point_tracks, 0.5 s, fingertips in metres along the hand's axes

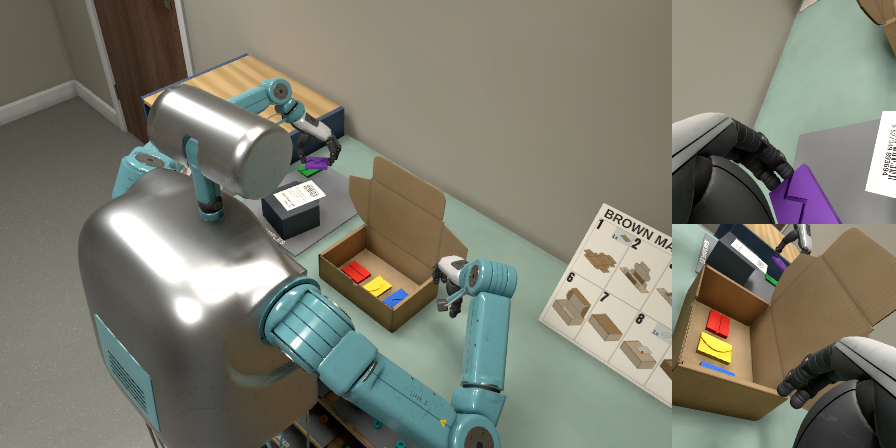R 228 147 1329, -2 64 77, -23 -75 62, 70, tips 15 5 124, 21 89 126, 4 89 125. L -48 -173 1726, 1 74 67, -100 -5 7, 55, tips 15 -9 124, 22 -79 125, 4 -80 125. Base. Camera 1146, 0 -74 -67
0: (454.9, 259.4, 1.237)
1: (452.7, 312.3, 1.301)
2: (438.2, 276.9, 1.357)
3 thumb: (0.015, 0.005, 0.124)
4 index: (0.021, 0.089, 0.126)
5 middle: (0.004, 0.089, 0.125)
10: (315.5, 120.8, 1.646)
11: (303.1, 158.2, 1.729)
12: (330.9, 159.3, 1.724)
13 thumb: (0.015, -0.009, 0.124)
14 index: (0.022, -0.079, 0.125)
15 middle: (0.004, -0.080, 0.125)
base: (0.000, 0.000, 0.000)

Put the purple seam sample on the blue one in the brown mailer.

0: (454.9, 259.3, 1.237)
1: (452.7, 312.2, 1.301)
2: (438.2, 276.8, 1.357)
3 thumb: (0.015, 0.004, 0.124)
4 index: (0.022, 0.090, 0.126)
10: (314.8, 131.8, 1.608)
11: (304.5, 170.4, 1.688)
12: (327.5, 169.5, 1.690)
13 thumb: (0.016, -0.024, 0.123)
14 index: (0.021, -0.070, 0.124)
15 middle: (0.004, -0.076, 0.124)
